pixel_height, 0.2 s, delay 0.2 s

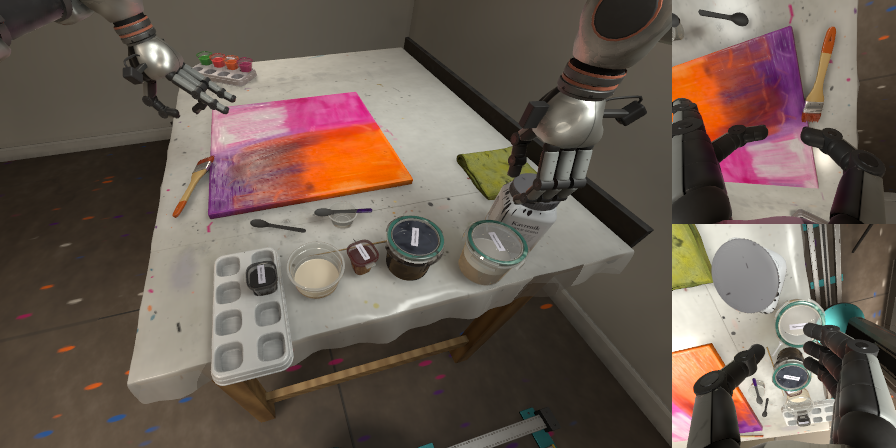R 304 313 366, 0 100 0, 9 0 -100, 44, tips 0 -32 145, 23 30 146, 0 30 146, -23 30 146. L -317 326 598, 21 98 -2, -98 21 6, 33, tips 0 27 129, 23 -98 133, 0 -24 130, -23 -100 132. Base. Camera 516, 0 75 66, 100 0 0

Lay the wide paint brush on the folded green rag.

R525181203500500500499t500500500i500500500m500500500r500499500 L188114190500500500500t500500500i500494494m500500500r500496496 B484555492
